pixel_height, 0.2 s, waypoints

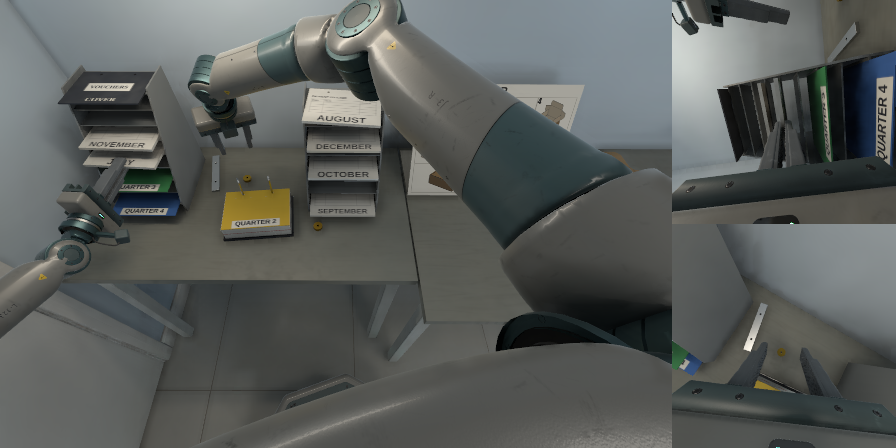R -269 573 640, -14 93 35, 93 -1 37, 61. L -521 542 537, 5 1 100, 0 100 -1, 6. Base. Camera 715, 0 83 56, 100 0 0

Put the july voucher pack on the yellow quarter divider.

R235145142500500500500 L114173176500500500494 B500500500
